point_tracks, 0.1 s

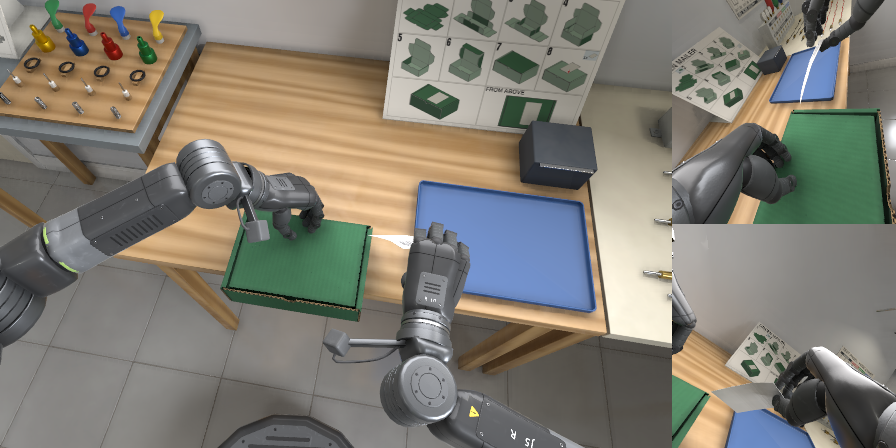R 129 31 608, 19 -29 94, 16 -93 -32, 6, tips 16 35 123, 21 56 125, 4 56 125, -12 51 120, -27 55 109. L -62 10 716, 5 58 82, -86 44 -26, 19, tips 15 -30 125, 21 -64 125, 4 -63 125, -12 -65 122, -28 -67 109. Base. Camera 1528, -1 -46 -89
0: (422.4, 277.3, 0.495)
1: (419.4, 251.7, 0.612)
2: (423.2, 235.9, 0.604)
3: (0.016, 0.035, 0.123)
4: (0.021, 0.056, 0.125)
5: (0.004, 0.056, 0.125)
6: (-0.012, 0.051, 0.120)
7: (-0.027, 0.055, 0.109)
10: (290.7, 184.2, 0.618)
11: (290.2, 233.6, 0.711)
12: (309.6, 223.7, 0.721)
13: (0.015, -0.030, 0.125)
14: (0.021, -0.064, 0.125)
15: (0.004, -0.063, 0.125)
16: (-0.012, -0.065, 0.122)
17: (-0.028, -0.067, 0.109)
base: (0.000, 0.000, 0.000)

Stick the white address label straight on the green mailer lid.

0: (421.6, 276.4, 0.495)
1: (418.7, 251.3, 0.612)
2: (422.7, 235.0, 0.604)
3: (0.016, 0.034, 0.124)
10: (290.8, 186.3, 0.624)
11: (289.1, 236.0, 0.715)
12: (309.8, 225.5, 0.726)
13: (0.015, -0.029, 0.125)
14: (0.021, -0.065, 0.126)
15: (0.004, -0.068, 0.128)
16: (-0.012, -0.066, 0.122)
